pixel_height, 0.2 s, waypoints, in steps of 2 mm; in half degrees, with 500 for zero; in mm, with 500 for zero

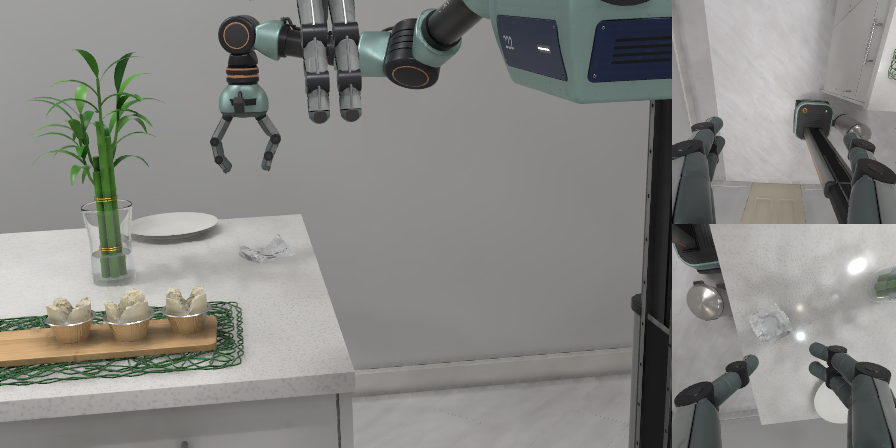R -180 316 1696, -2 100 0, -100 -2 -4, 55, tips 0 -37 146, 12 36 147, -12 35 147. L -13 82 740, 0 100 0, -12 0 99, 126, tips 0 75 145, 12 -74 147, -12 -74 147. Camera 1415, -1 25 97, 100 4 0

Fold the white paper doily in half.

R248171540489492508498t500500500i500500500m500499500 L323089667500500500500
